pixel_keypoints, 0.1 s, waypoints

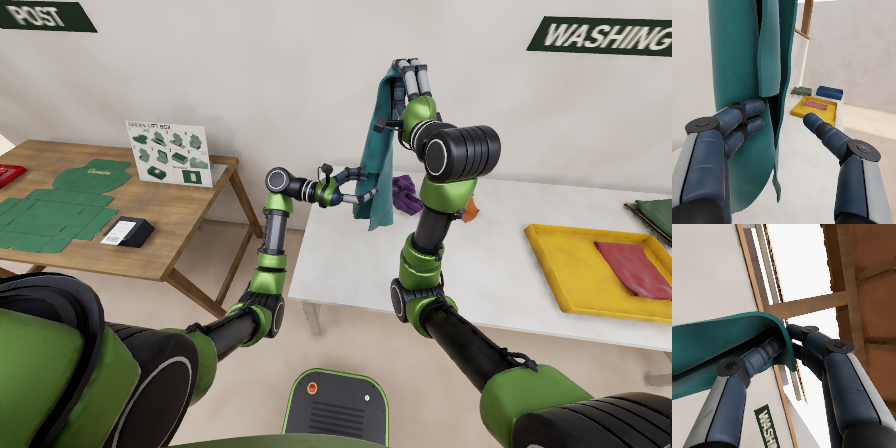R 126 -294 451, -19 -95 23, 9 -25 -96, 0, tips 0 -6 146, 12 10 148, -12 9 147. L 88 -113 640, 95 -24 19, 31 75 -58, 43, tips 0 30 145, 12 -30 147, -12 -29 147. Base. Head 8 52. Camera 861, 0 -61 -79

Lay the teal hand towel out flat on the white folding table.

R580352499561281499565267499t500515493i500485494m500488495 L490449504536447501526422507t500499500i500500500m500500500 B500500500 E502500
